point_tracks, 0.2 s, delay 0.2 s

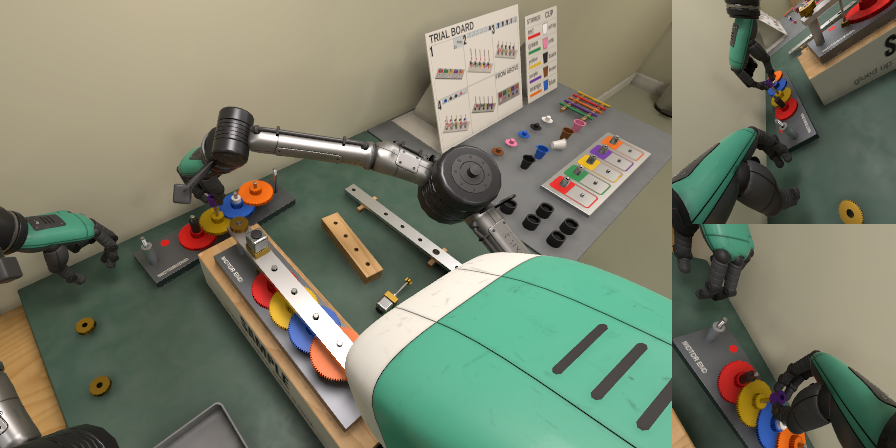R -235 -51 712, 3 52 85, -87 -40 28, 10, tips 15 33 124, 24 60 126, 6 57 125, -10 42 58, -21 41 53. L -407 73 627, -8 66 75, -60 57 -57, 33, tips 15 -22 125, 24 -70 125, 7 -71 126, -10 -40 66, -21 -39 59. Base. Camera 621, 8 -66 -75
0: (188.1, 153.1, 0.610)
1: (217.6, 199.0, 0.708)
2: (205.3, 192.9, 0.716)
3: (0.015, 0.033, 0.124)
4: (0.024, 0.060, 0.126)
5: (0.006, 0.057, 0.125)
6: (-0.010, 0.042, 0.058)
7: (-0.021, 0.041, 0.053)
10: (58.7, 219.0, 0.538)
11: (76.8, 277.0, 0.612)
12: (107.2, 257.0, 0.642)
13: (0.015, -0.022, 0.125)
14: (0.024, -0.070, 0.125)
15: (0.007, -0.071, 0.126)
16: (-0.010, -0.040, 0.066)
17: (-0.021, -0.039, 0.059)
base: (0.000, 0.000, 0.000)

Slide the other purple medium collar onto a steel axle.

0: (188.9, 154.4, 0.612)
1: (216.1, 198.9, 0.711)
2: (208.0, 194.9, 0.717)
3: (0.016, 0.040, 0.122)
4: (0.023, 0.056, 0.125)
5: (0.006, 0.054, 0.124)
10: (58.8, 219.0, 0.538)
11: (76.8, 277.1, 0.612)
12: (107.3, 257.0, 0.642)
